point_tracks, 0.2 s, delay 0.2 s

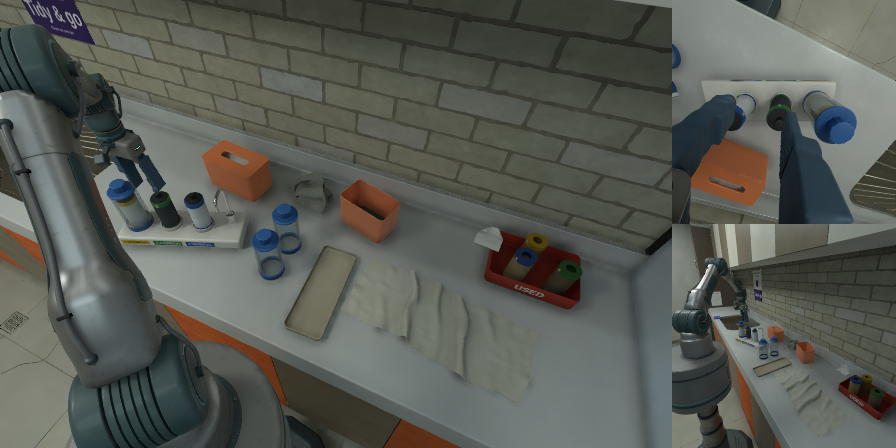R -521 -112 939, -1 65 76, -95 -25 20, 56. Base. Camera 901, 1 -65 -76
0: (116.3, 143.4, 0.847)
1: (149.4, 183.9, 0.931)
2: (125.1, 177.4, 0.946)
base: (0.000, 0.000, 0.000)

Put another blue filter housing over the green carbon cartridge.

0: (138.6, 152.4, 0.826)
1: (172.7, 190.1, 0.917)
2: (142.8, 189.4, 0.918)
